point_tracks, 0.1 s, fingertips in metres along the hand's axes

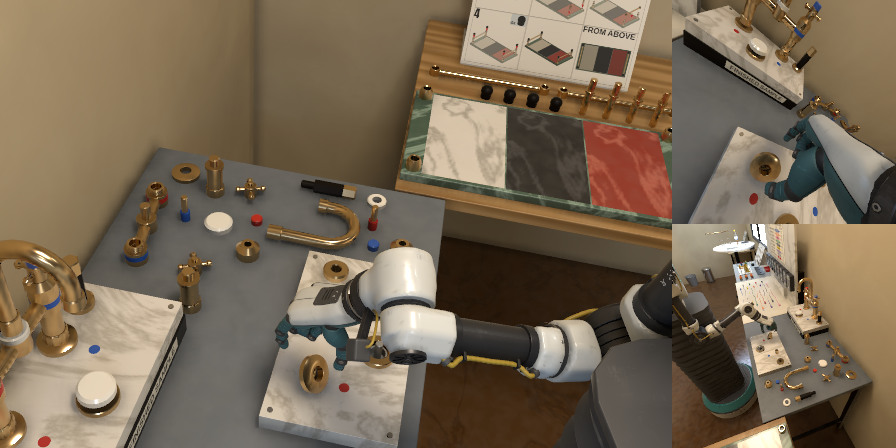R -35 182 1025, -8 70 71, -92 -32 21, 47, tips 15 4 124, 15 89 126, 6 43 74, -10 40 66, -21 39 59. Base. Camera 938, 8 -72 -69
0: (315.4, 298.0, 0.939)
1: (332.0, 359.3, 1.018)
2: (288.8, 342.6, 1.032)
3 thumb: (0.015, 0.004, 0.124)
4 index: (0.015, 0.089, 0.126)
5 middle: (0.006, 0.043, 0.074)
6 ring: (-0.010, 0.040, 0.066)
7 little: (-0.021, 0.039, 0.059)
base: (0.000, 0.000, 0.000)

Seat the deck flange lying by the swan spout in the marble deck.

0: (319.0, 303.5, 0.933)
1: (335.0, 357.5, 1.020)
2: (289.4, 345.5, 1.026)
4 index: (0.015, 0.090, 0.126)
5 middle: (0.006, 0.044, 0.074)
